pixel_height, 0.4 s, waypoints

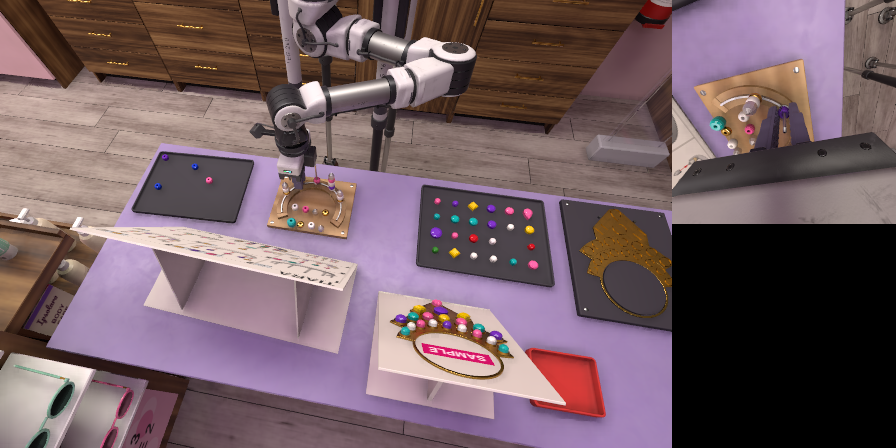R -97 671 501, 0 100 1, 18 -1 98, 15. Base. Camera 714, -1 87 49, 100 1 0

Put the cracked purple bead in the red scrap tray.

R294154136500500500494 B500500500
